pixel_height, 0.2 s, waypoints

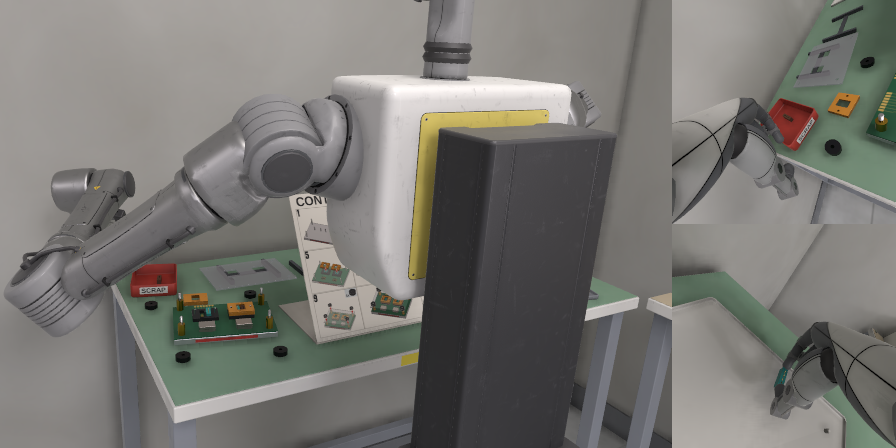R 472 565 1675, 0 100 0, 79 0 61, 13, tips 16 29 122, 18 71 124, 7 47 72, -11 44 64. L -432 511 1242, 0 100 0, -24 0 -97, 21, tips 15 -25 122, 17 -77 124, 7 -47 80, -11 -43 71. Base. Camera 589, 1 30 96, 100 -4 0

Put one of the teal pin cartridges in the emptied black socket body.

R493242034500500500487t500505499i500496498m500500499r500501499 L122271077500500500499t500500500i500500500m500500500r500500500 B500500500
